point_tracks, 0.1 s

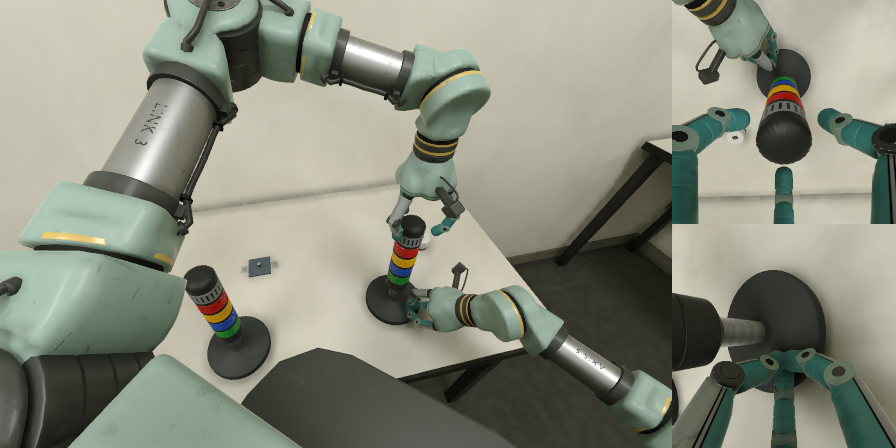R 181 196 677, -45 21 87, 53 84 8, 0, tips 0 -5 147, 6 3 146, -4 3 146. L 143 -1 529, 0 70 71, -76 46 -46, 68, tips 0 42 147, 36 -21 146, -36 -21 146. Base. Head 28 45. Camera 1393, 0 -70 -71
0: (451.8, 308.1, 0.573)
1: (408.8, 302.0, 0.676)
2: (413.1, 308.9, 0.677)
3: (0.000, -0.005, 0.147)
4: (0.006, 0.003, 0.146)
5: (-0.004, 0.003, 0.146)
10: (426.9, 168.2, 0.444)
11: (396.3, 233.6, 0.509)
12: (426.5, 212.0, 0.549)
13: (0.000, 0.042, 0.147)
14: (0.036, -0.021, 0.146)
15: (-0.036, -0.021, 0.146)
base: (0.000, 0.000, 0.000)
head: (0.489, 0.787)

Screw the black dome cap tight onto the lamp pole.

0: (451.0, 309.4, 0.577)
1: (403.1, 294.8, 0.679)
2: (418.3, 318.9, 0.684)
3: (0.000, 0.027, 0.121)
4: (-0.030, -0.017, 0.108)
5: (0.033, -0.019, 0.107)
10: (427.2, 168.4, 0.445)
11: (396.8, 233.7, 0.510)
12: (426.4, 212.0, 0.551)
15: (-0.037, -0.022, 0.146)
